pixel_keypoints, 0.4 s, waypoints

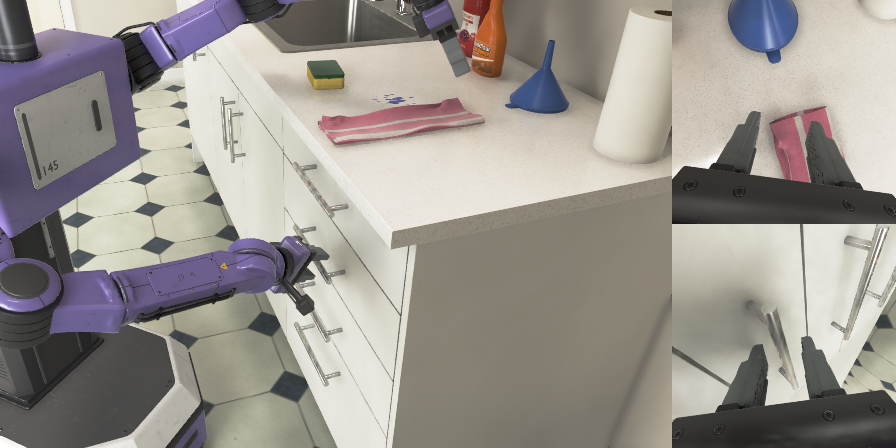R -42 75 1167, 45 4 89, -56 79 25, 38. L 231 -302 1148, 47 76 46, -5 54 -84, 50. Camera 1360, 3 -84 -54

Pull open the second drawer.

R448560512483552515478564507 L596171499
